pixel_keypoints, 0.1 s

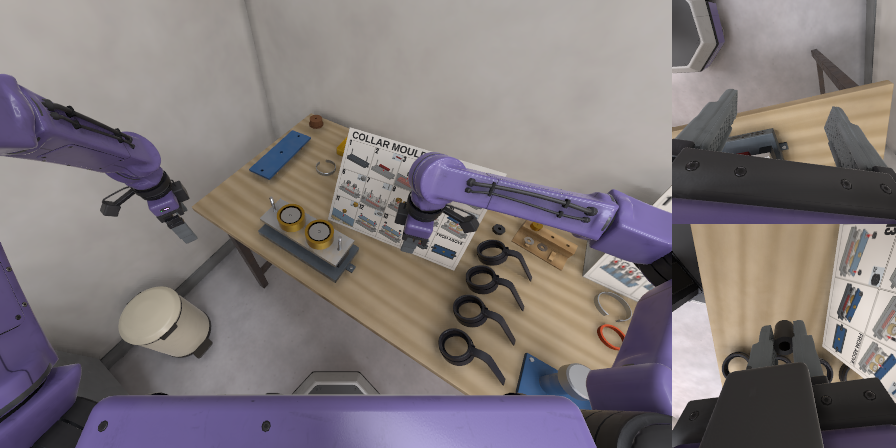R 170 44 610, 0 58 81, 30 -77 56, 21. L -380 -3 653, 0 57 82, -52 -70 49, 92. Base. Head 0 55. Camera 1514, 0 -57 -82

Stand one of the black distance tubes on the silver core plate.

R550468521541521529542511509 L322449500344474500354521500 B500500500
